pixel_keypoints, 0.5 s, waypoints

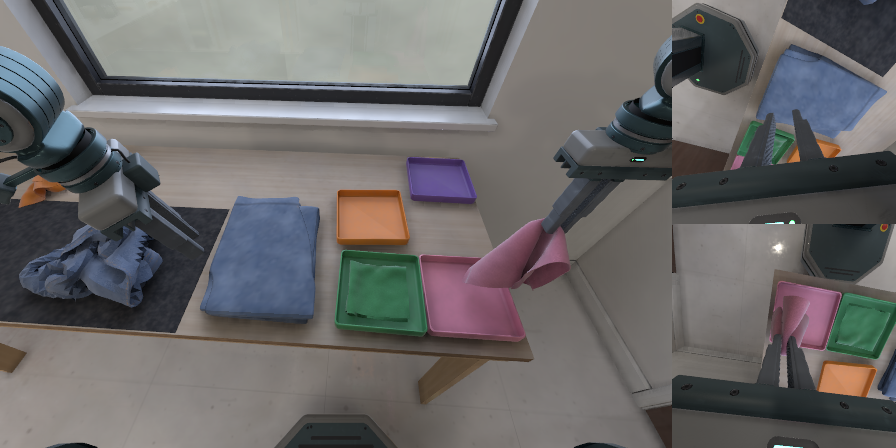R 380 1 481, 0 66 75, -100 -3 2, 10. L -237 30 454, 23 54 81, -50 -65 57, 28. Base. Head 0 49. Camera 639, 0 -66 -75

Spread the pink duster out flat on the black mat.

R759478640729543611715543615 L294458500 B500500500
